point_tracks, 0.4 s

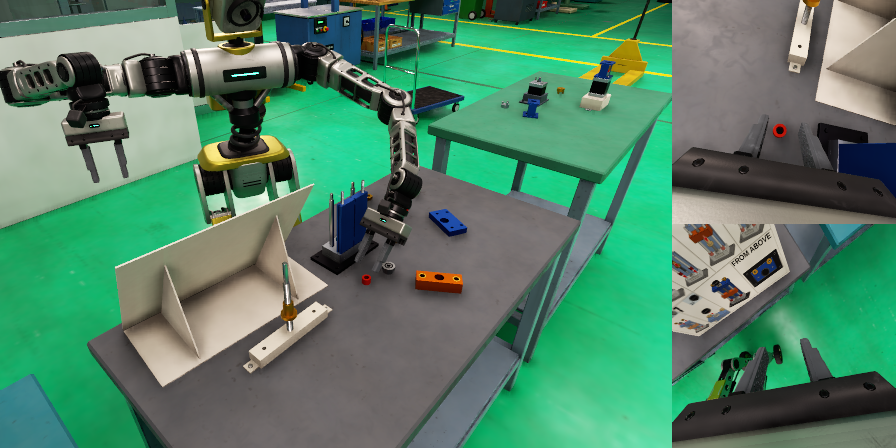R -477 -106 913, 5 90 43, -92 22 -34, 45. L 77 92 1036, -43 90 2, -74 -37 56, 43. Base. Camera 703, 0 -84 -55
0: (92.3, 115.7, 0.861)
1: (125.8, 170.3, 0.924)
2: (92.0, 175.8, 0.902)
10: (388.9, 216.5, 1.033)
11: (357.0, 256.2, 1.054)
12: (377.4, 267.2, 1.019)
base: (0.000, 0.000, 0.000)

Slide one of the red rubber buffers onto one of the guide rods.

0: (92.3, 115.7, 0.861)
1: (125.8, 170.2, 0.924)
2: (92.0, 175.7, 0.902)
10: (389.0, 224.5, 1.046)
11: (357.5, 263.6, 1.067)
12: (377.6, 274.7, 1.031)
